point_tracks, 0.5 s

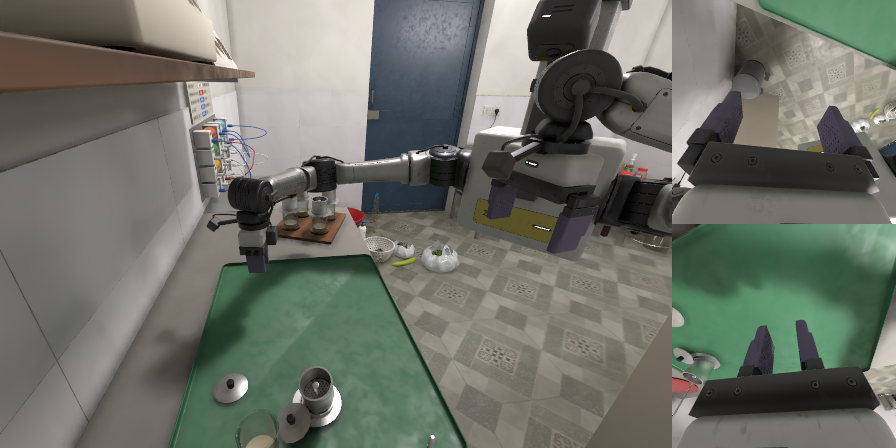R -185 94 737, -2 90 43, -1 -43 90, 30. L 266 1 424, -2 90 43, -30 -42 86, 94. Base. Camera 1329, 2 -90 -43
0: (252.7, 216.4, 0.685)
1: (255.4, 268.0, 0.714)
2: (259.9, 256.5, 0.759)
10: (556.4, 134.1, 0.373)
11: (496.5, 207.9, 0.473)
12: (566.6, 242.8, 0.375)
base: (0.000, 0.000, 0.000)

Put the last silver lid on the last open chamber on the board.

0: (241.2, 256.4, 0.611)
1: (243.9, 312.1, 0.640)
2: (250.0, 296.6, 0.685)
10: (556.5, 134.2, 0.373)
11: (496.6, 208.0, 0.474)
12: (566.6, 242.9, 0.376)
